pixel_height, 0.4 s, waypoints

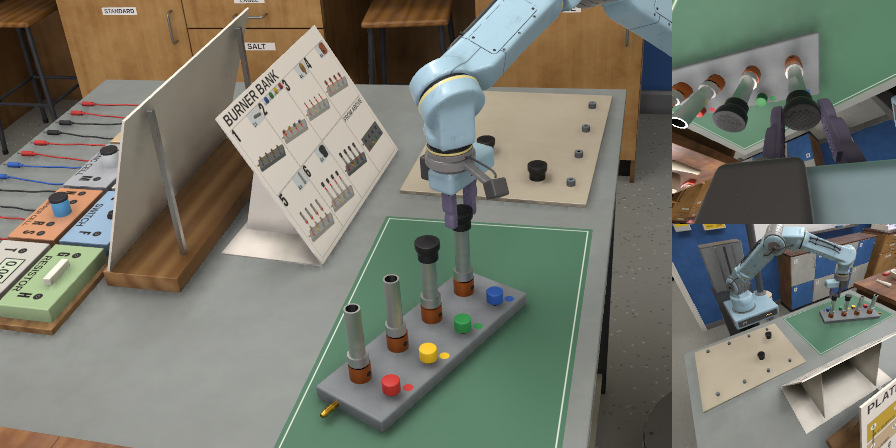R 92 696 1134, 0 100 0, 68 0 74, 34. Base. Camera 860, -6 52 85, 99 11 0

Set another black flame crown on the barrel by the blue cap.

R453218161500499500490 B500500500
